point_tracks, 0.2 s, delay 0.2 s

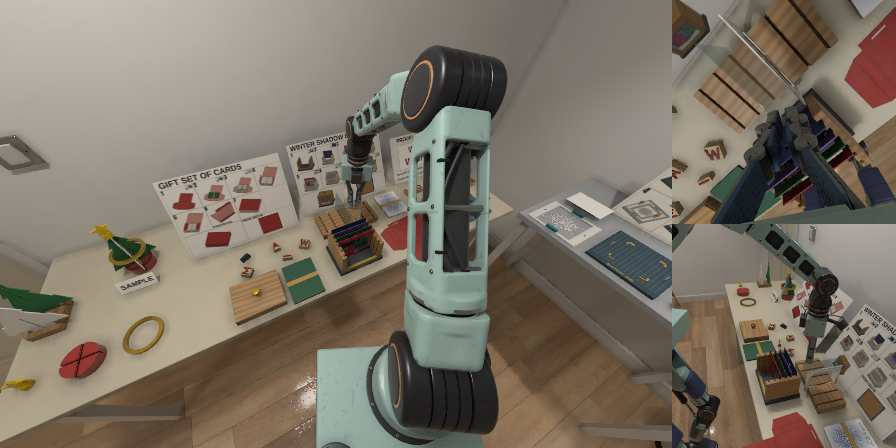R 66 -76 821, 0 65 76, 100 6 -5, 7. Base. Camera 737, 0 -65 -76
0: (355.3, 175.4, 0.730)
1: (349.3, 201.9, 0.821)
2: (356.7, 202.3, 0.820)
base: (0.000, 0.000, 0.000)

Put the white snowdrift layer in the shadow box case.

0: (353.8, 167.4, 0.765)
1: (348.3, 194.5, 0.854)
2: (355.3, 192.8, 0.860)
